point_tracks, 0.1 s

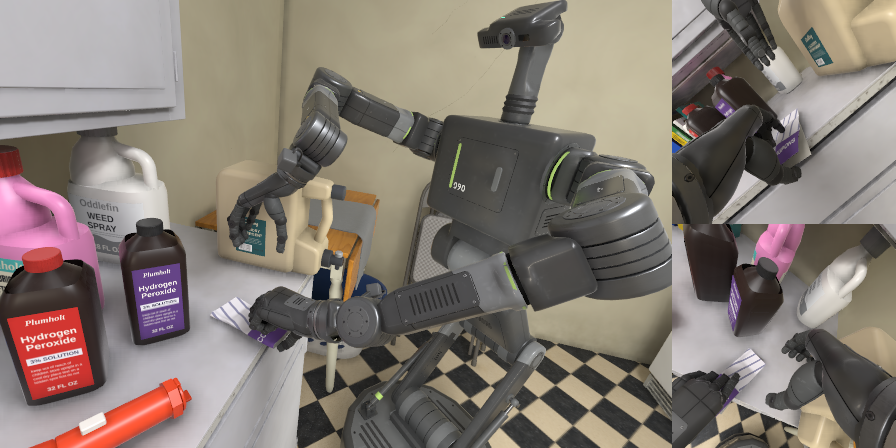R -144 35 640, -7 95 29, -97 -13 21, 70, tips 15 4 125, 21 89 125, 4 90 125, -12 90 122, -28 92 108. L -124 191 623, -53 66 54, 70 70 -16, 41, tips 15 -8 125, 15 -85 126, 6 -43 74, -10 -40 66, -22 -39 60. Camera 1349, 11 -92 -38
0: (257.9, 178.0, 0.604)
1: (280.4, 245.1, 0.630)
2: (236.1, 238.3, 0.649)
3: (0.015, 0.004, 0.125)
4: (0.021, 0.089, 0.125)
5: (0.004, 0.090, 0.125)
6: (-0.012, 0.090, 0.122)
7: (-0.028, 0.092, 0.108)
10: (298.0, 291.8, 0.559)
11: (278.3, 340.7, 0.618)
12: (255.8, 315.7, 0.628)
13: (0.015, -0.008, 0.125)
14: (0.015, -0.085, 0.126)
15: (0.006, -0.043, 0.074)
16: (-0.010, -0.040, 0.066)
17: (-0.022, -0.039, 0.060)

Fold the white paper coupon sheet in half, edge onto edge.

0: (258.1, 177.8, 0.605)
1: (280.8, 245.0, 0.630)
2: (236.1, 238.1, 0.649)
4: (0.021, 0.090, 0.126)
6: (-0.012, 0.089, 0.122)
10: (296.6, 291.7, 0.560)
11: (277.0, 340.6, 0.619)
12: (254.5, 315.5, 0.629)
14: (0.015, -0.086, 0.126)
15: (0.007, -0.044, 0.074)
17: (-0.021, -0.039, 0.059)
